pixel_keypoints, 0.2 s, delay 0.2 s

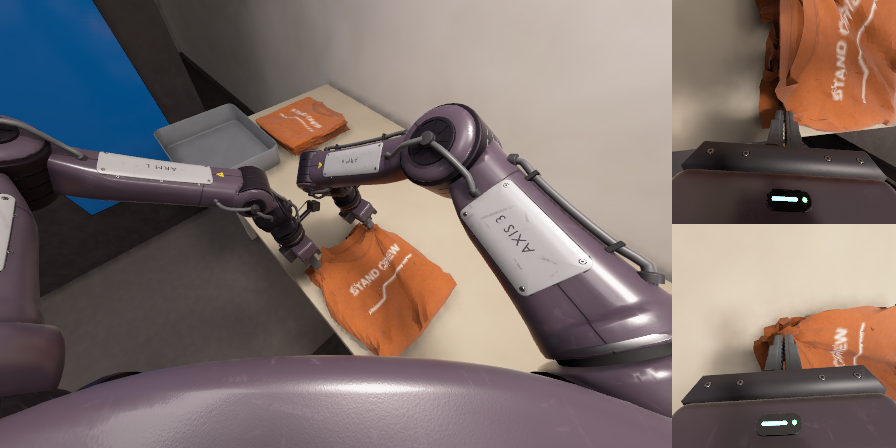R 97 -3 726, 48 46 74, 61 43 -66, 3. L -55 107 647, 37 63 68, 60 40 -69, 2. Base. Head 0 55. Camera 650, 0 -57 -82

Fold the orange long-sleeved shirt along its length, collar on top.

R510467516526497509530499517 L456518504479559508475555499 B500500500
